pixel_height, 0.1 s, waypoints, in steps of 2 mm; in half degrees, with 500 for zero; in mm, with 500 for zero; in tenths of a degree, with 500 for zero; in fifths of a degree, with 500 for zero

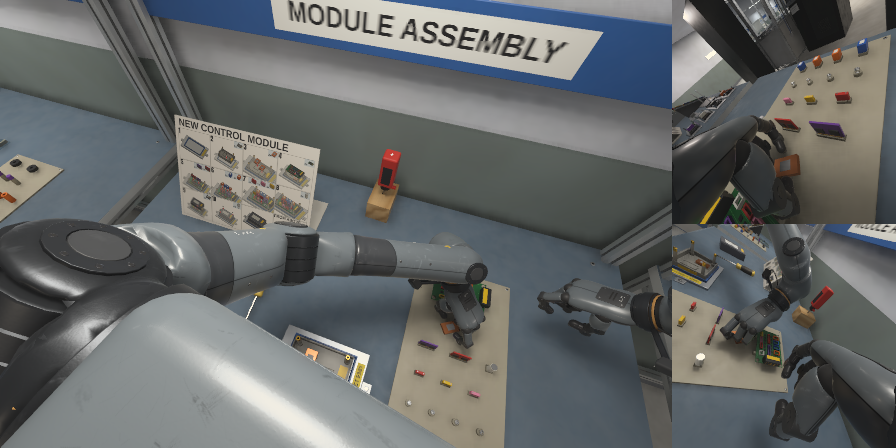R 471 626 191, 0 100 0, -67 0 74, 17, tips 17 23 107, 26 69 109, 6 44 75, -13 40 67. L 282 743 204, 0 100 -2, -54 1 84, 20, tips 18 -21 107, 26 -72 109, 6 -44 75, -13 -40 67. Base. Head 29 56. Camera 1619, 0 83 56, 100 0 0

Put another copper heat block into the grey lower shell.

R558316497500500500501t500500499i500501501m500500500r500500500 L449327433500500500501t500500500i500500500m500500499r500500500 B500500500 E499500
